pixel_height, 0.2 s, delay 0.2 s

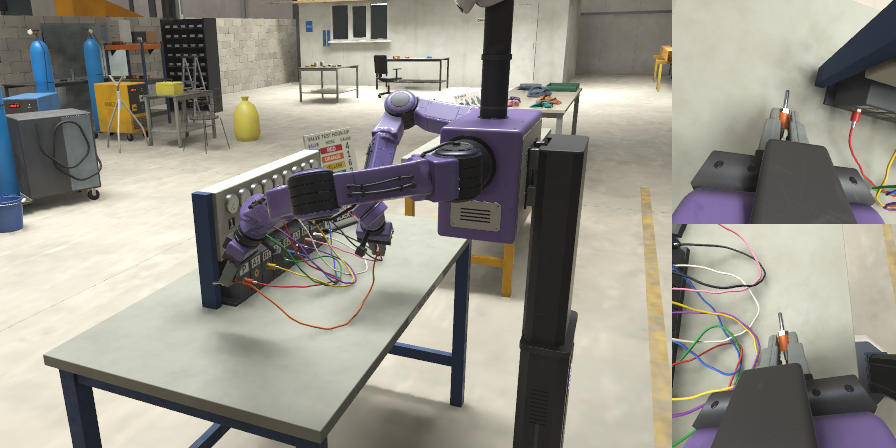R 111 609 1654, 15 77 62, 96 4 -29, 15. L -286 591 1417, -46 87 18, 34 -2 94, 15. Base. Camera 729, -1 30 95, 100 2 0

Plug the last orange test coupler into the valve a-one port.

R348225189501454509486 L243244227495504477486 B500500500
